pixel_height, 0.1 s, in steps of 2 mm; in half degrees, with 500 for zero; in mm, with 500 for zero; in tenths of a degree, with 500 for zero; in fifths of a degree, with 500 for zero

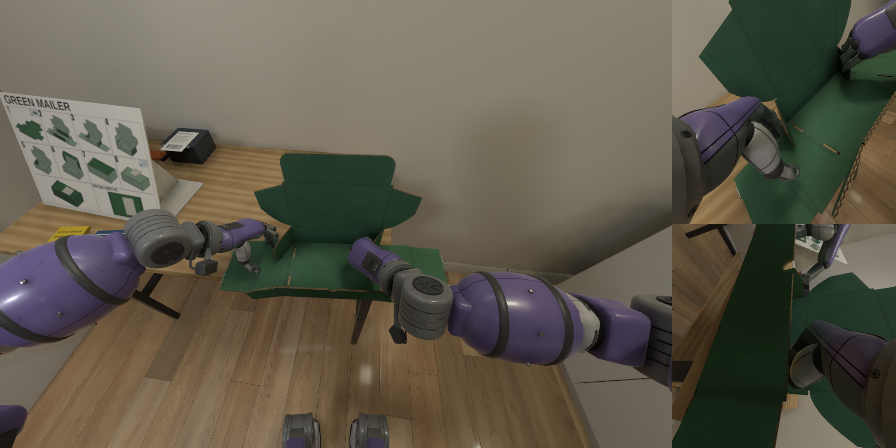R 82 465 277, 27 70 67, -88 -11 46, 0, tips 11 46 122, 16 56 127, 7 45 63, -10 43 56. L -164 462 265, 20 98 -5, -49 5 -87, 53, tips 15 -13 125, 20 -79 125, 4 -81 125, -12 -81 122. Base. Head 0 52. Camera 1306, 0 79 62, 100 0 0

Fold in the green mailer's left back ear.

R369253415498500499500t510535478i511453469m500500500r500500500 L270258421508505506499t500500500i501500500m500500501r500500500 B500500500 E500500
